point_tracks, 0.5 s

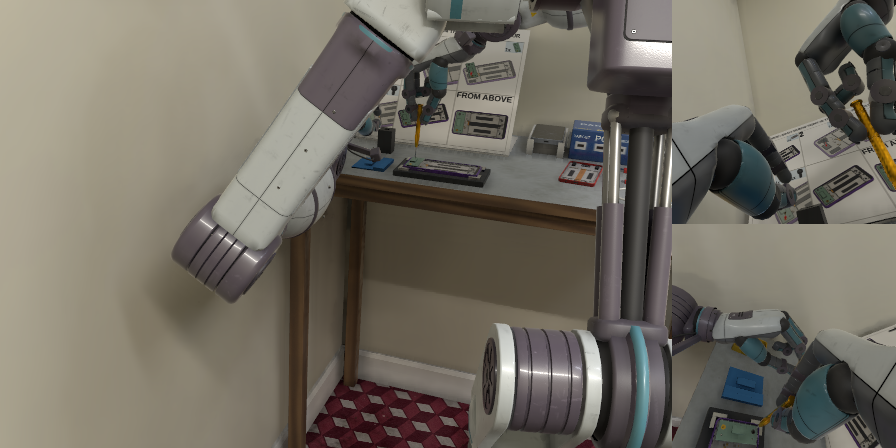R 173 -227 1461, -10 90 43, -79 -33 52, 0, tips 22 45 154, 24 69 155, 9 56 79. L 84 -234 1549, 43 5 90, 1 100 -6, 0, tips 22 -45 154, 25 -71 155, 9 -55 93. Base. Camera 1254, 3 -93 -37
0: (427.9, 54.3, 1.410)
1: (423.1, 113.8, 1.456)
2: (414.9, 111.4, 1.467)
3: (0.022, 0.045, 0.154)
4: (0.024, 0.069, 0.155)
5: (0.009, 0.056, 0.079)
10: (351.1, 104.9, 1.441)
11: (373.7, 120.3, 1.549)
12: (373.5, 111.3, 1.550)
13: (0.022, -0.045, 0.154)
14: (0.025, -0.071, 0.155)
15: (0.009, -0.055, 0.093)
base: (0.000, 0.000, 0.000)

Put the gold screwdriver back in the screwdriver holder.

0: (427.8, 55.1, 1.411)
1: (423.1, 114.6, 1.457)
2: (414.8, 112.2, 1.467)
3: (0.027, 0.065, 0.147)
4: (0.027, 0.050, 0.148)
10: (351.1, 104.9, 1.441)
11: (373.6, 120.4, 1.549)
12: (373.5, 111.1, 1.550)
14: (0.024, -0.071, 0.156)
